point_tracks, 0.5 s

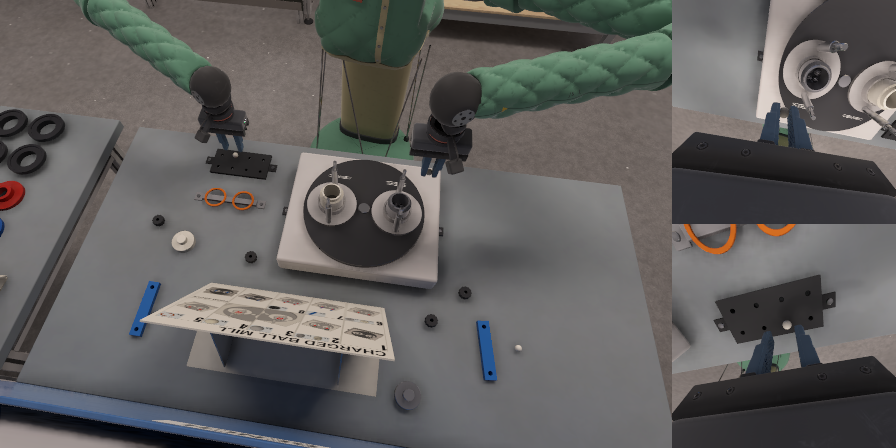R -281 -213 1048, 0 45 89, -99 -13 6, 30. L 204 -117 836, 1 45 89, -99 -13 7, 12. Base. Camera 903, 0 -45 -89
0: (220.4, 113.7, 0.941)
1: (241.0, 145.8, 1.046)
2: (223.0, 143.6, 1.049)
10: (442.2, 133.1, 0.729)
11: (421.3, 168.5, 0.837)
12: (436.3, 170.3, 0.835)
base: (0.000, 0.000, 0.000)

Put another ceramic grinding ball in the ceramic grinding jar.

0: (219.3, 115.7, 0.952)
1: (239.8, 147.3, 1.057)
2: (222.1, 145.0, 1.061)
10: (378.6, 128.9, 0.719)
11: (368.3, 165.6, 0.827)
12: (377.7, 166.7, 0.825)
base: (0.000, 0.000, -0.001)
